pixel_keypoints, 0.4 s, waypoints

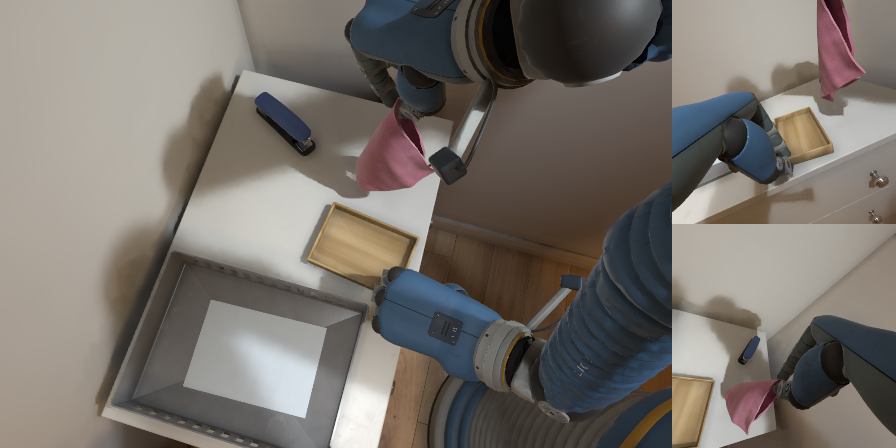R 84 -162 600, 13 19 97, -67 -71 23, 0, tips 26 63 197, 31 88 198, 11 72 102, -18 69 91. L 110 111 791, -12 1 99, 93 35 11, 0, tips 26 -62 198, 30 -88 200, 11 -72 101, -19 -69 90. Camera 817, 0 -31 -95

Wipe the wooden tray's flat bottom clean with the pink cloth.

R563235500t502509497i501493498m500500500r500500500 L584611501568598501557592501t500492498i501509497m500500500r500500500
